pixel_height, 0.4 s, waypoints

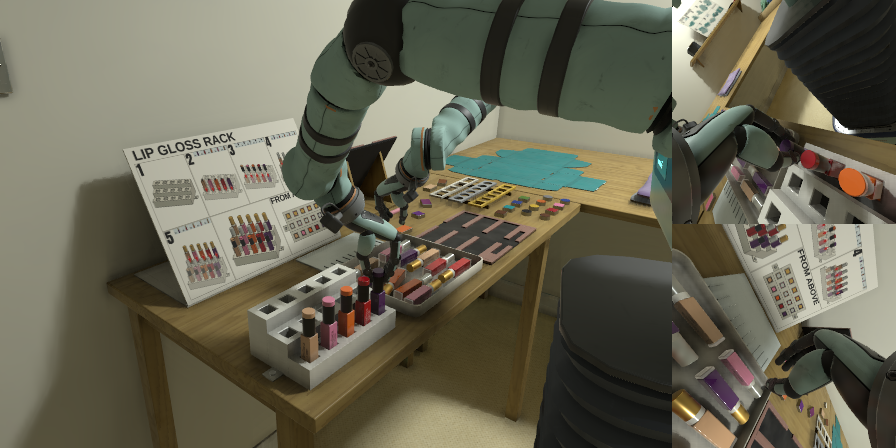R 121 373 973, 22 94 27, -77 0 64, 21, tips 13 22 105, 18 56 106, 4 57 105. L 65 364 698, 0 100 0, -95 0 -30, 10, tips 12 -27 105, 18 -50 106, 4 -48 105. Base. Camera 466, 0 37 93, 100 0 0

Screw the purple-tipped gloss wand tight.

R394217093500500500501t500499500i500501500m500500500 L376274101499554499490t500499500i500501499m500500500 B500500500
